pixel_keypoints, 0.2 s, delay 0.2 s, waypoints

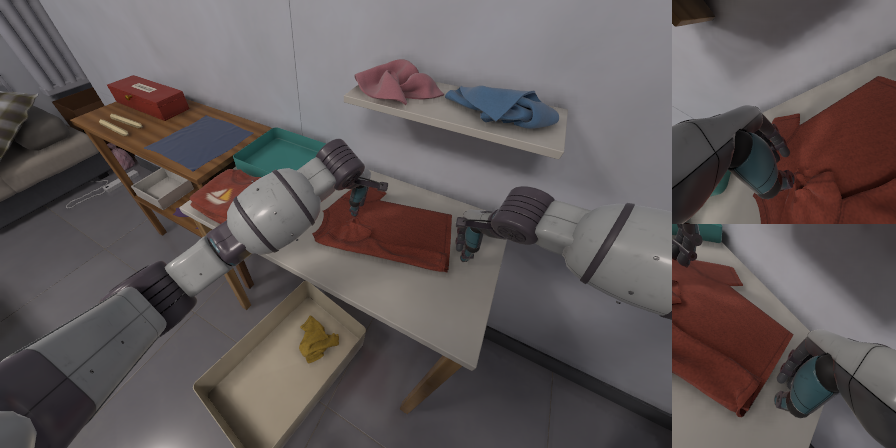R 344 72 752, -2 75 66, 21 -65 73, 14, tips 21 41 153, 30 75 155, 6 75 155. L 62 -54 832, 0 67 74, -29 71 -64, 25, tips 21 -35 153, 29 -80 154, 6 -81 154. Base. Head 12 48. Camera 1382, 0 -67 -74

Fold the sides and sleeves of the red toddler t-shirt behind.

R642487501627547495626531504t500500500i500500500m499500499 L525409537521467529526448538t500506500i500494500m500494500 B500500500 E501504
